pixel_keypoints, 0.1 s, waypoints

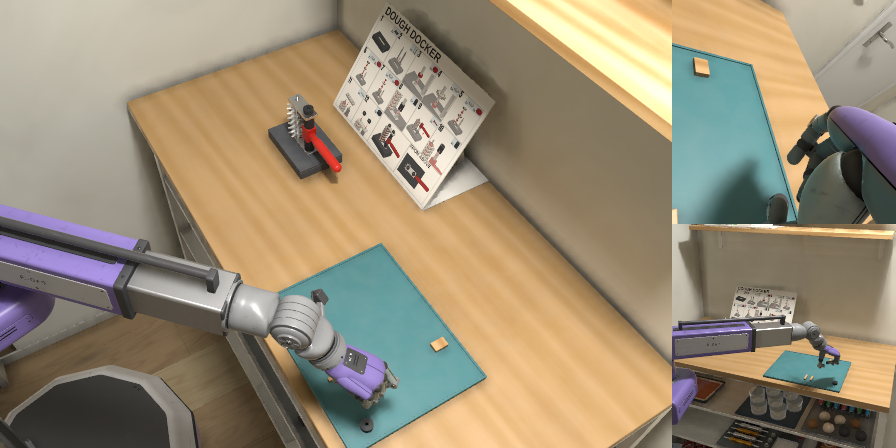R 48 288 1168, -1 64 77, 97 19 -15, 17, tips 17 23 104, 17 73 105, 6 37 87, -9 32 78, -18 32 71. Base. Camera 1172, 0 -63 -78

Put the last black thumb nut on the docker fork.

R533741500521784500539789501t500501500i500500500m500500499r500500500l500500499 B500500500
